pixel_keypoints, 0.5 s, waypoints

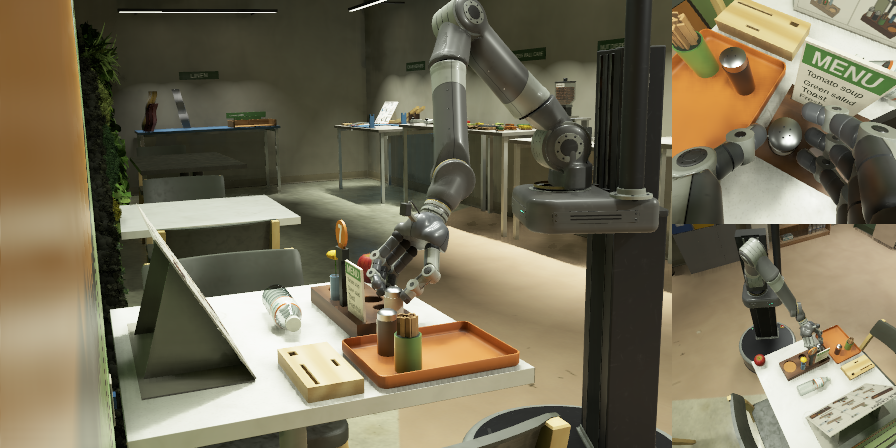R 122 132 1440, -46 83 -32, -70 -11 71, 42, tips 0 -32 175, 30 27 177, 0 34 178, -30 27 177. Base. Camera 1214, -3 -98 -18

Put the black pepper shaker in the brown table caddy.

R584521499575600496544590504t500490500i500512501m500506500r500511501 B500500500
